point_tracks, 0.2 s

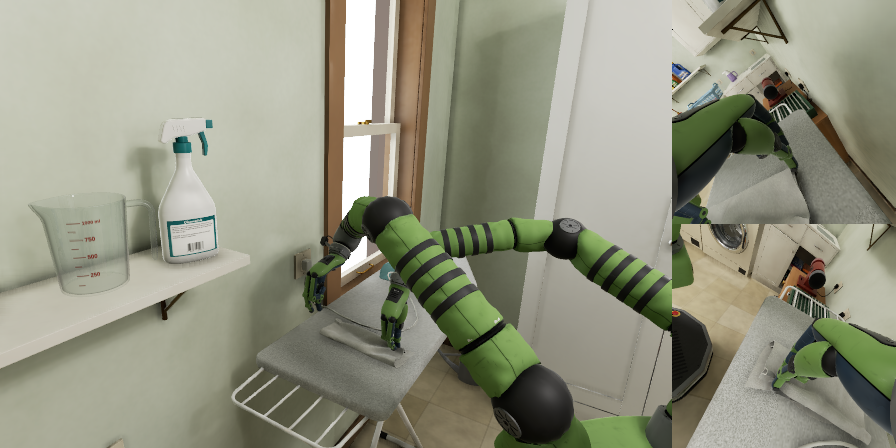R 155 312 1055, 4 94 33, -63 28 -72, 0, tips 16 33 146, 15 48 145, 7 34 71. L -54 232 1141, -12 99 9, 60 0 80, 7, tips 17 -26 146, 15 -62 144, 6 -34 84. Camera 1487, 1 -96 -27
0: (394.8, 302.3, 1.016)
1: (396.6, 341.1, 1.062)
2: (392.5, 344.9, 1.048)
3: (0.016, 0.033, 0.146)
4: (0.015, 0.048, 0.145)
5: (0.007, 0.034, 0.071)
10: (320.8, 263.8, 1.130)
11: (318.9, 304.8, 1.152)
12: (312.6, 306.4, 1.131)
13: (0.017, -0.026, 0.146)
14: (0.015, -0.062, 0.144)
15: (0.006, -0.034, 0.084)

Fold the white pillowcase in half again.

0: (395.3, 302.3, 1.019)
1: (397.0, 341.0, 1.065)
2: (393.0, 344.8, 1.050)
3: (0.016, 0.048, 0.145)
4: (0.017, 0.034, 0.139)
5: (0.007, 0.035, 0.068)
10: (320.8, 263.8, 1.130)
11: (318.8, 304.8, 1.152)
12: (312.7, 306.4, 1.131)
13: (0.015, -0.020, 0.145)
14: (0.015, -0.061, 0.143)
